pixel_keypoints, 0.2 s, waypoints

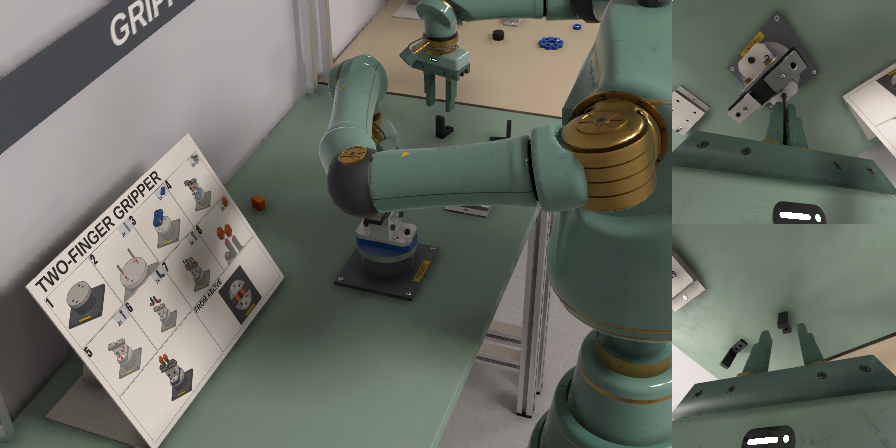R 213 -248 2038, 6 81 58, -78 -33 54, 36. L 47 -49 1666, 7 81 58, -97 19 -15, 4. Base. Camera 1923, -6 -81 -58

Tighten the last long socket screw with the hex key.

R602237500 L524360499521454500532452498 B500500500
